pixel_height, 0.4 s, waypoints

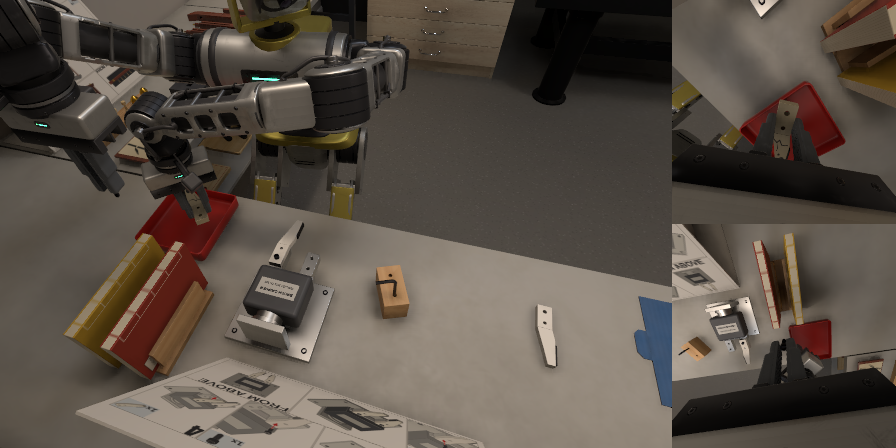R -316 334 358, 0 100 0, -97 0 25, 9. L -293 537 490, 1 100 0, -91 1 -42, 23. Base. Camera 638, -3 77 63, 100 4 0

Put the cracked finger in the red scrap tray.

R107180304500500500491 L183209077499485501490 B500500500
